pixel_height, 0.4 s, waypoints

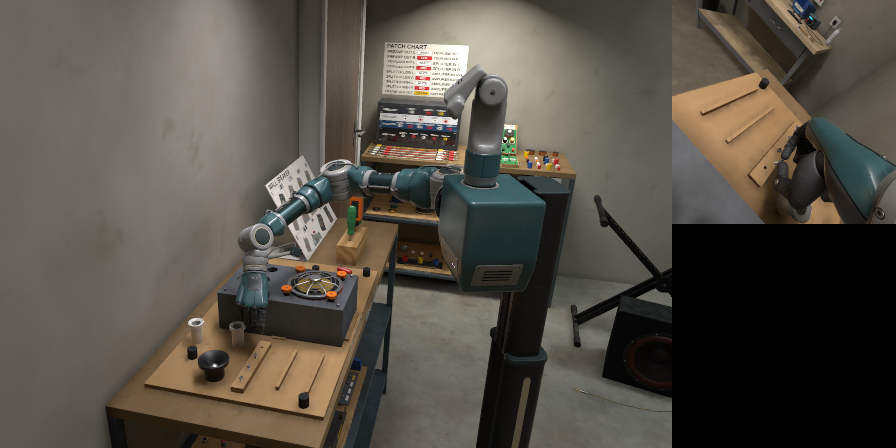R -168 751 1165, 1 100 2, 4 2 -100, 0, tips 18 35 106, 19 54 108, 6 44 70, -10 41 63, -21 40 57. Base. Camera 836, 1 37 93, 100 -2 0

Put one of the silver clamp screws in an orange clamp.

R270292159507528498500t500502499i500498499m500500500r500500500l500500501 B500500500
